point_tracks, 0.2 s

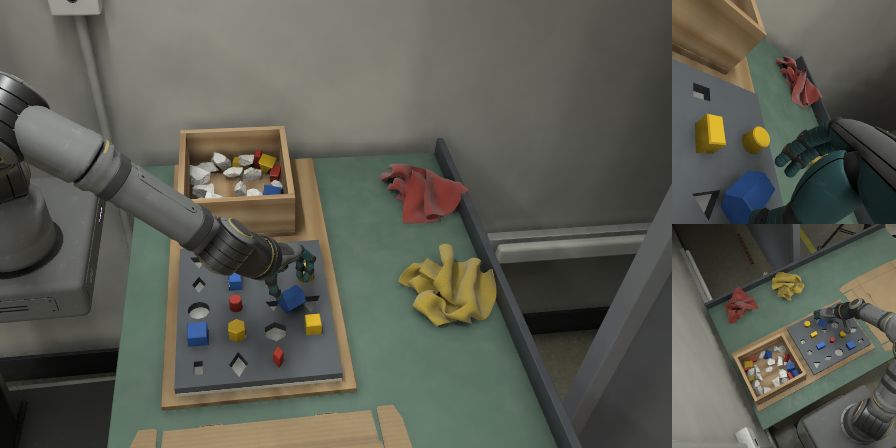R -75 99 1088, 10 72 69, 63 -58 52, 42, tips 13 12 104, 18 67 105, 4 67 105. Base. Camera 897, 5 -74 -67
0: (278.1, 231.4, 1.006)
1: (276.6, 295.2, 1.072)
2: (301.8, 271.5, 1.104)
3: (0.013, 0.012, 0.104)
4: (0.018, 0.067, 0.105)
5: (0.004, 0.067, 0.105)
base: (0.000, 0.000, 0.000)

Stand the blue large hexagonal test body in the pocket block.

0: (271.5, 237.6, 0.997)
1: (279.6, 298.8, 1.069)
2: (299.2, 269.9, 1.101)
3: (0.012, 0.012, 0.104)
4: (0.018, 0.067, 0.106)
